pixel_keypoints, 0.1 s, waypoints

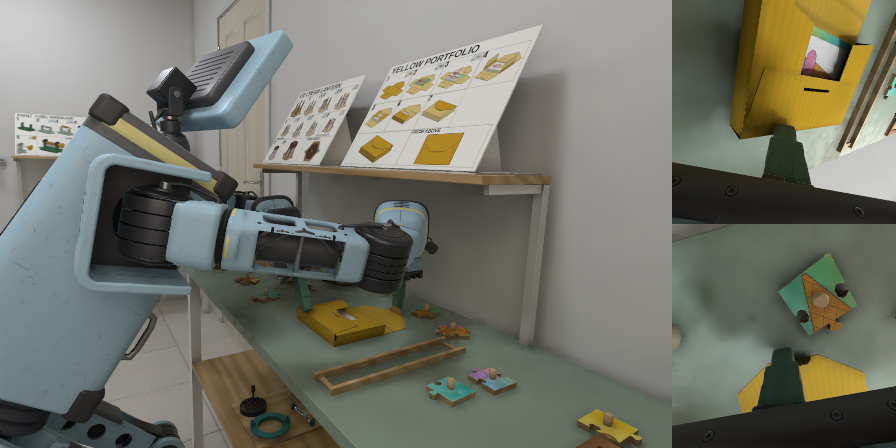R 149 190 981, -3 99 16, 53 15 -84, 0. L -64 179 892, 29 88 -37, 44 -46 -77, 0. Base. Camera 355, 3 -99 -15

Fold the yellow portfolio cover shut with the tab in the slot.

R562548500556618503563623497 L457551500473623500468628505 B501500500
